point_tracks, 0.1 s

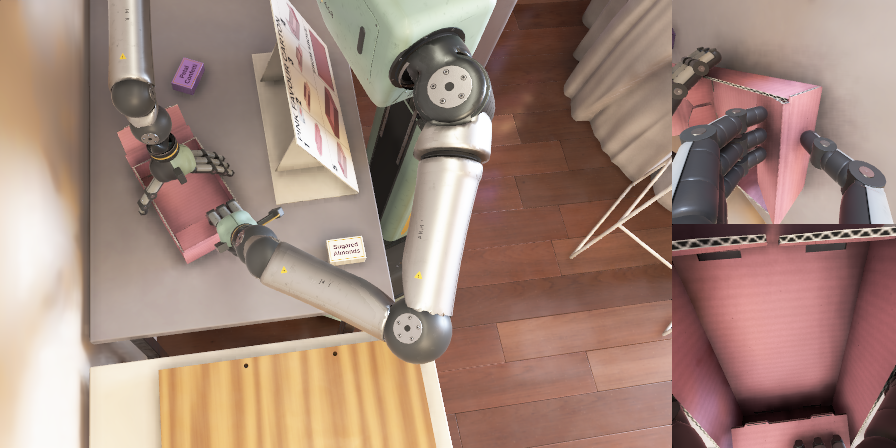R -330 -73 1364, 8 49 87, 83 -51 21, 126, tips 0 -101 126, 23 101 129, 0 100 130, -23 100 130. L -229 7 1313, -38 -14 91, 39 87 30, 32, tips 0 25 145, 23 -25 146, 0 -24 146, -23 -24 146. Base. Camera 1285, 8 -39 -92
0: (168.7, 158.1, 1.260)
1: (156.1, 206.4, 1.349)
2: (214.7, 173.5, 1.380)
3: (0.000, -0.101, 0.126)
4: (0.023, 0.101, 0.129)
5: (0.000, 0.100, 0.130)
6: (-0.023, 0.100, 0.130)
10: (240.9, 235.3, 1.204)
11: (232.5, 236.9, 1.321)
12: (221.6, 215.7, 1.305)
13: (0.000, 0.025, 0.145)
14: (0.023, -0.025, 0.146)
15: (0.000, -0.024, 0.146)
16: (-0.023, -0.024, 0.146)
base: (0.000, 0.000, 0.000)

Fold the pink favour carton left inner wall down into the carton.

0: (168.6, 158.7, 1.264)
1: (156.3, 206.9, 1.352)
2: (214.6, 174.0, 1.383)
3: (0.000, -0.100, 0.126)
4: (0.023, 0.099, 0.131)
5: (0.000, 0.100, 0.131)
6: (-0.023, 0.100, 0.131)
10: (235.3, 226.9, 1.210)
11: (232.0, 237.4, 1.327)
12: (220.7, 216.3, 1.320)
13: (0.000, 0.026, 0.145)
14: (0.023, -0.024, 0.146)
